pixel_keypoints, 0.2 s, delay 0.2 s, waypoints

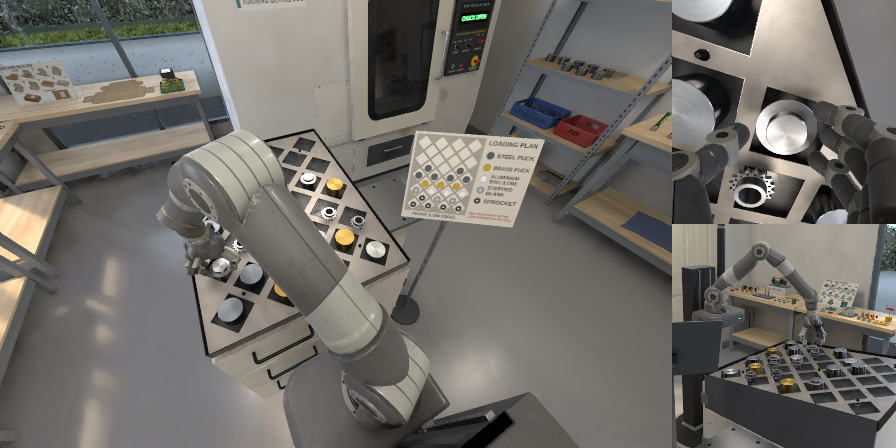R -401 138 844, -6 58 81, -100 -8 -1, 75, tips 0 -49 176, 30 38 178, 0 50 179, -30 39 178. Base. Head -27 48. Camera 798, 0 -67 -74

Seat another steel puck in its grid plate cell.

R371552429402579438366576438t500488500i500521500m500509500r500519500 B500500500
